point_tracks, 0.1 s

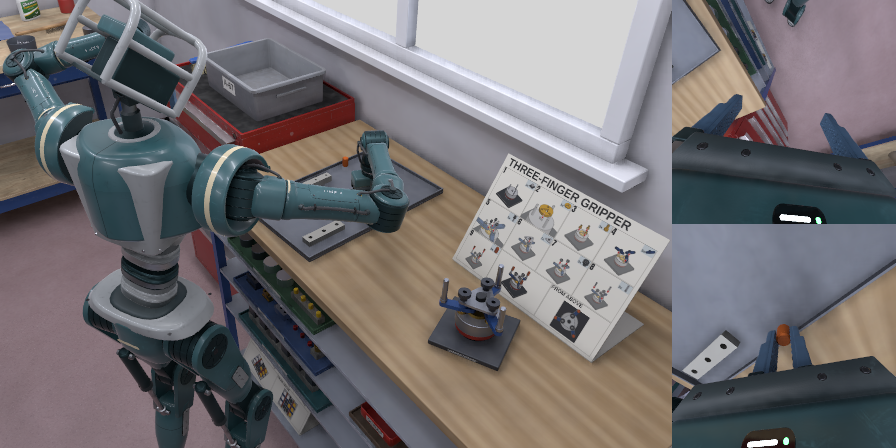R 100 -39 1679, 1 80 60, 97 -14 17, 18. L -487 -299 1621, 1 80 60, -100 -1 3, 110. Base. Camera 1023, -1 -80 -60
0: (372.6, 171.4, 1.606)
1: (364.7, 209.6, 1.675)
2: (378.0, 207.7, 1.682)
10: (141.6, 66.8, 1.549)
11: (126.5, 109.9, 1.623)
12: (175.1, 110.2, 1.619)
base: (0.000, 0.000, 0.000)

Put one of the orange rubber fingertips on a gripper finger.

0: (373.2, 160.2, 1.588)
1: (368.3, 198.8, 1.658)
2: (375.5, 197.8, 1.661)
